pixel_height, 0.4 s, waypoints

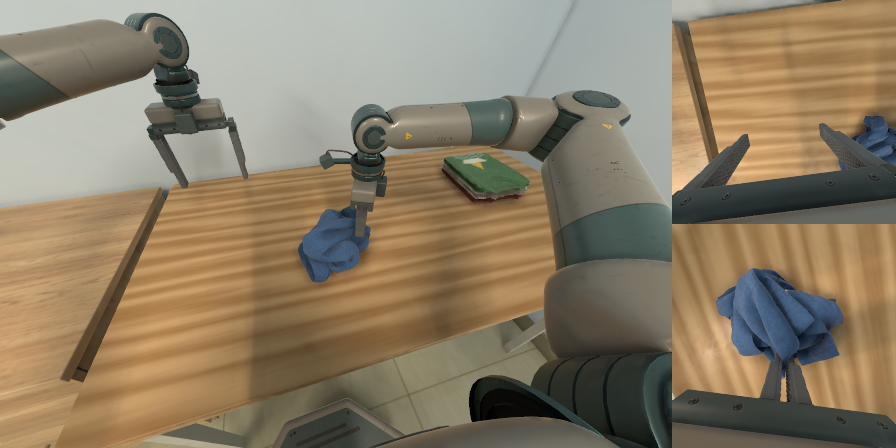R 63 413 415, -1 100 0, 19 0 98, 8. L -297 294 479, 0 100 0, 95 0 30, 128. Base. Head -17 43. Camera 465, 0 69 73, 100 0 0

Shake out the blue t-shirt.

R359228056501500500498 L214175174500500500500
